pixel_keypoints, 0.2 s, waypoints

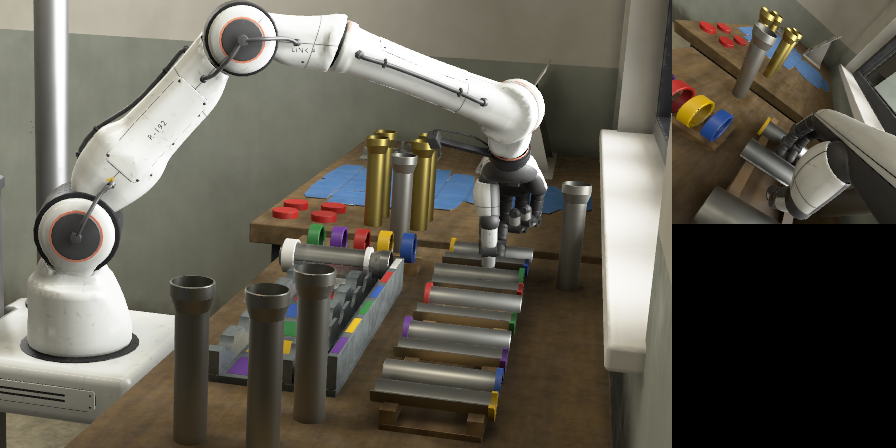R 255 51 1848, -5 97 23, 22 -22 95, 52, tips 21 30 176, 34 103 178, 9 103 178, -14 57 93, -31 55 84. Camera 495, 5 -97 -23

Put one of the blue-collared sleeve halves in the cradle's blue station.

R658440500650554500654538500t500500500i500500500m500500500r500500500l501500500
